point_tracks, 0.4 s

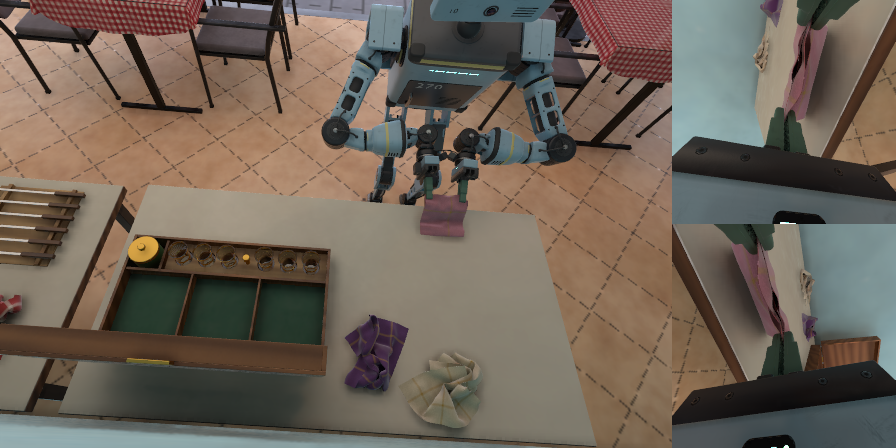R 307 -92 1169, 0 98 -19, 4 -19 -98, 3. L 418 -82 1171, -14 97 -19, -4 19 98, 3. Base. Camera 1022, 6 -50 -86
0: (426.0, 161.0, 1.192)
1: (426.7, 196.3, 1.181)
2: (428.8, 194.4, 1.158)
10: (463.3, 164.4, 1.194)
11: (459.5, 199.3, 1.182)
12: (462.3, 197.5, 1.160)
base: (0.000, 0.000, 0.000)

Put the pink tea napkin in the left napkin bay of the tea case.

0: (431.5, 155.5, 1.131)
1: (430.0, 193.3, 1.144)
2: (432.4, 192.6, 1.118)
10: (470.7, 159.4, 1.133)
11: (463.8, 196.7, 1.146)
12: (466.9, 196.2, 1.121)
